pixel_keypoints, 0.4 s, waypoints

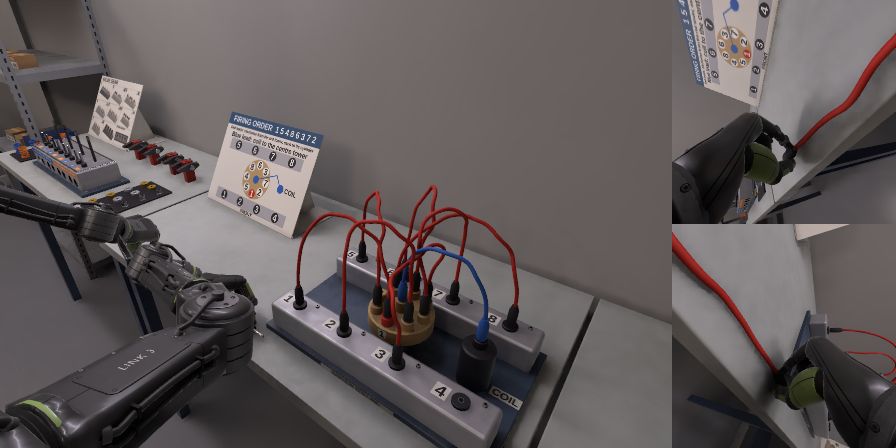R -187 205 824, 51 86 7, 62 -41 67, 6, tips 15 32 124, 15 62 126, 6 43 74, -10 40 66, -21 39 59. L -513 69 1044, -47 50 73, -62 41 -67, 2, tips 16 -35 124, 23 -60 126, 6 -45 63, -10 -43 56, -22 -42 51. Base. Camera 602, -2 -86 -50

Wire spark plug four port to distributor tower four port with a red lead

R377562491404641493411633488t505535483i507465481m500500498r500500497l500500497 L309497493301533496306530491t507479492i497525489m500500500r500501500l501500500 B500500500
